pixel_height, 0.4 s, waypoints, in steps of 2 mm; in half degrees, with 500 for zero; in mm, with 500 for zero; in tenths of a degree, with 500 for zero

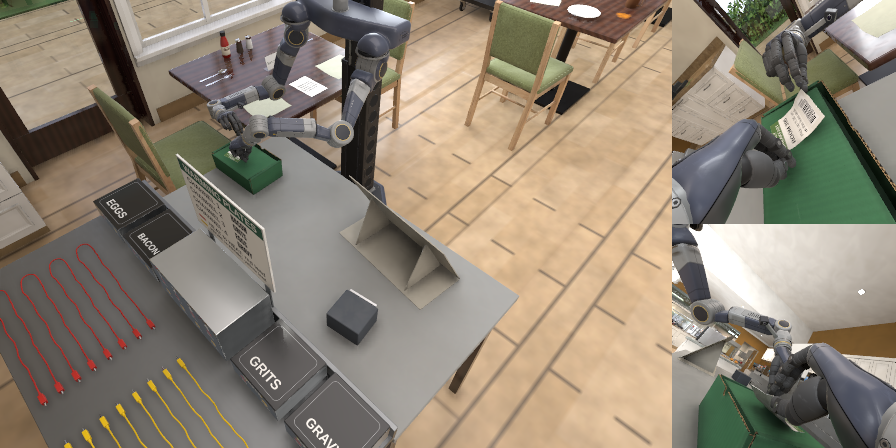R -402 1126 1511, 49 44 -76, 20 -90 -39, 18, tips 15 30 125, 24 63 125, 6 63 125, -10 40 66, -22 39 59. L -363 1151 1379, 0 100 0, 84 0 -54, 0, tips 15 -55 119, 23 -49 125, 5 -40 119, -10 -43 57, -22 -41 51. Base. Camera 2035, 0 75 67, 100 0 0

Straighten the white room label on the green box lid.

R239137448507506490499t500500500i500500500m500500500r500500500l500500500 L245161434500500500501t504481488i496515493m500504498r500500499l500500500 B500500500
